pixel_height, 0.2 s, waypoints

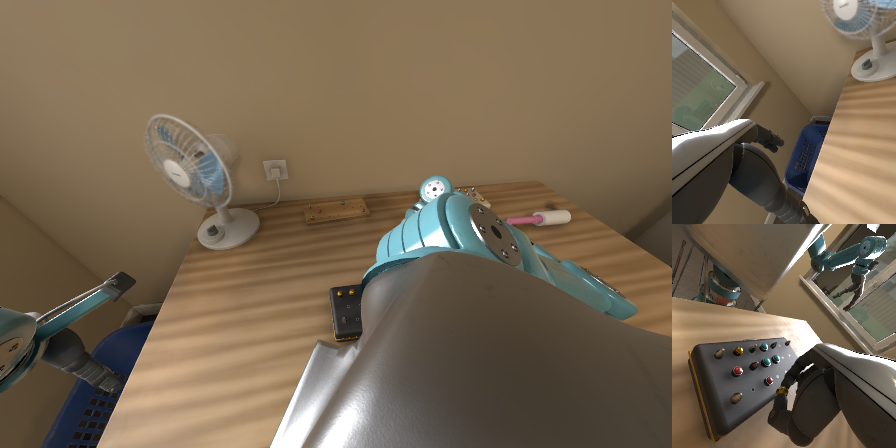R 144 477 350, -5 100 -3, -82 -6 -57, 2, tips 18 34 106, 19 58 108, 7 45 63. L -335 336 100, 0 100 0, 93 0 -38, 96, tips 15 12 123, 21 -106 124, 4 -106 125. Base. Head -68 42. Camera 562, 0 67 75, 100 0 0

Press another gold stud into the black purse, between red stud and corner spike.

R395279075499482500498t500504498i501494497m500500500 L081363225500500500500 B500500500 E501500
